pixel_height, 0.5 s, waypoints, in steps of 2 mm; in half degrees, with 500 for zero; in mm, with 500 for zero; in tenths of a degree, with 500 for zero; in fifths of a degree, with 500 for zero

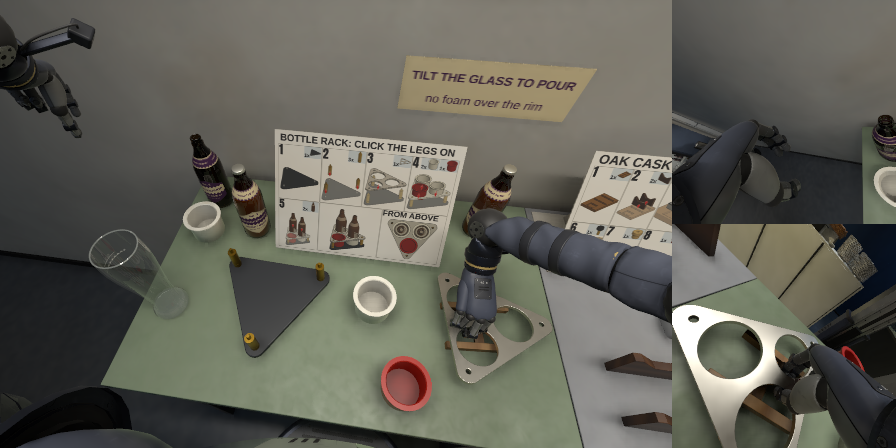R 291 708 253, -4 100 0, -5 0 -100, 15, tips 16 43 124, 23 73 128, 3 73 129, -11 44 111, -27 63 106. L -467 365 486, -8 100 1, 54 5 -84, 42, tips 15 -19 125, 24 -75 125, 6 -75 125, -10 -40 66, -22 -39 60. Base. Head 9 54. Camera 1598, 0 81 58, 100 0 0

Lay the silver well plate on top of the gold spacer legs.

R470313455500500500485t502509497i499493499m500496499r501495496l499506503 L070119616500500500499t500500500i500500500m500500500r500500500l501500499 B500500500
